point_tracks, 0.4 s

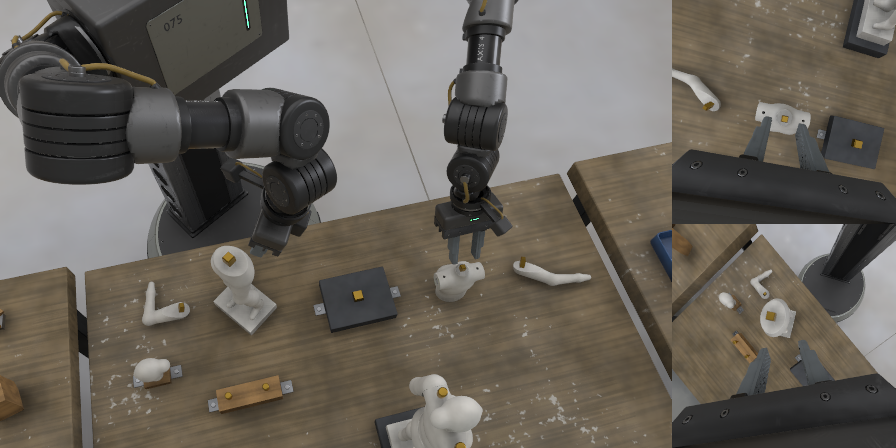R -117 20 921, -34 38 86, 23 -85 47, 40. L 244 57 1096, 8 75 66, -96 22 -14, 34. Base. Camera 1149, 2 -46 -89
0: (281.0, 205.2, 0.818)
1: (256.0, 252.2, 0.907)
2: (267.0, 220.0, 0.935)
10: (468.3, 204.0, 1.017)
11: (450.3, 256.2, 1.092)
12: (476.9, 249.6, 1.100)
base: (0.000, 0.000, 0.000)

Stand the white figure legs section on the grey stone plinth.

0: (234.0, 225.8, 0.835)
1: (219.3, 263.7, 0.934)
2: (243.9, 237.7, 0.956)
10: (468.1, 204.6, 1.017)
11: (450.2, 256.7, 1.092)
12: (476.7, 250.1, 1.100)
